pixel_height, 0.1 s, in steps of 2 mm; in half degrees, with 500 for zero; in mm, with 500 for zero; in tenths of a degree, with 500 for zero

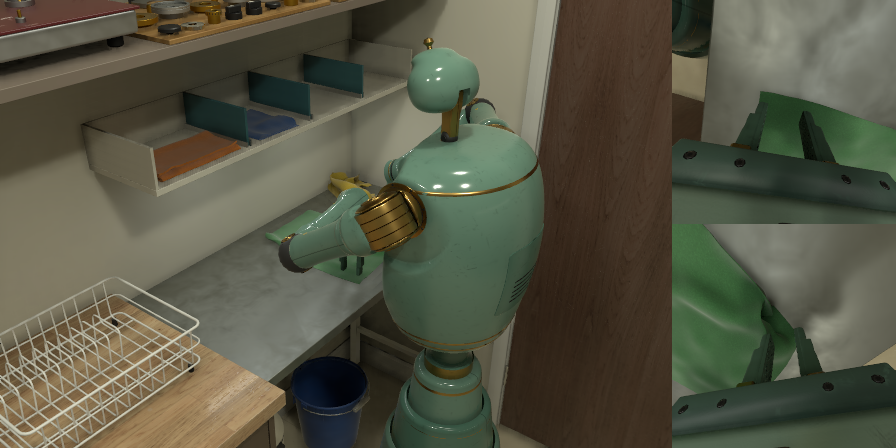R 153 1014 1810, -12 99 4, 97 11 23, 26. L 35 1021 1616, -2 100 1, -86 -2 51, 40. Base. Camera 1919, 0 48 88, 100 1 0

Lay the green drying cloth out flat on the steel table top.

R387231453499484497503 L352267449500500501499 B500500500
